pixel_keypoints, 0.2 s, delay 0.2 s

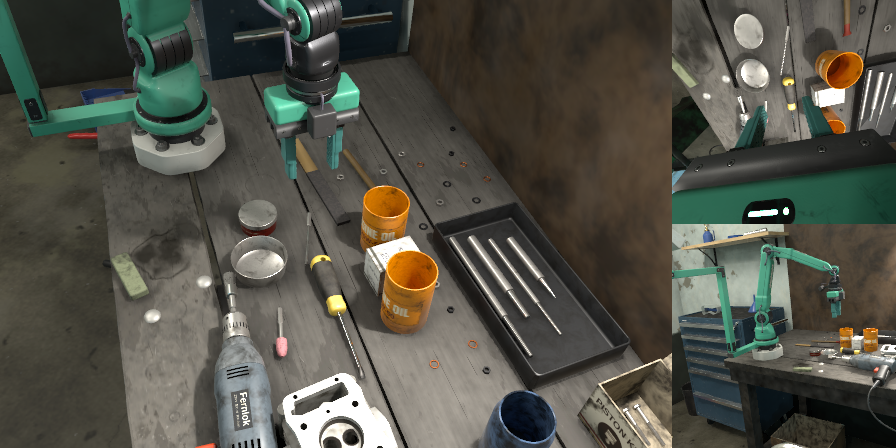R -33 -83 849, -3 69 72, 92 -26 28, 50. Camera 771, 3 -69 -72

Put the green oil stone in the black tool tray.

R392352524377466520423444523
